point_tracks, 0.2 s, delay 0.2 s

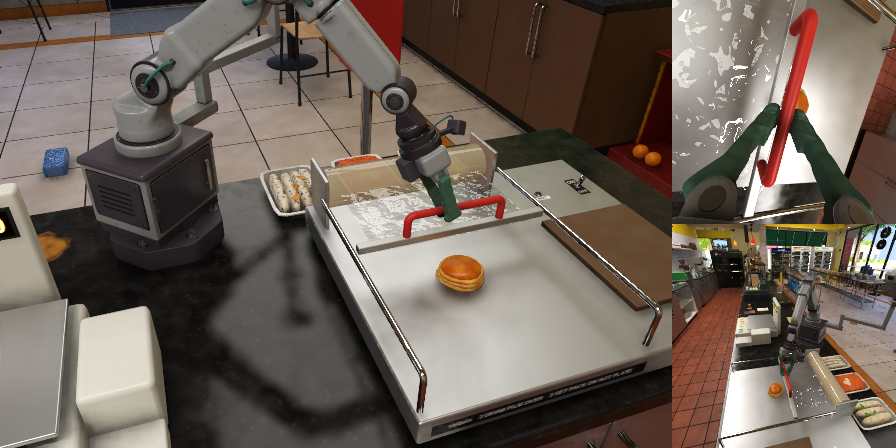R 190 -24 955, 43 80 41, 31 30 -90, 11. Camera 707, 0 -82 -58
0: (420.7, 148.4, 0.906)
1: (442.0, 206.4, 0.969)
2: (451.0, 211.6, 0.941)

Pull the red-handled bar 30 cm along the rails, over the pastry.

0: (446.2, 172.4, 0.844)
1: (469.2, 235.9, 0.898)
2: (478.2, 240.4, 0.874)
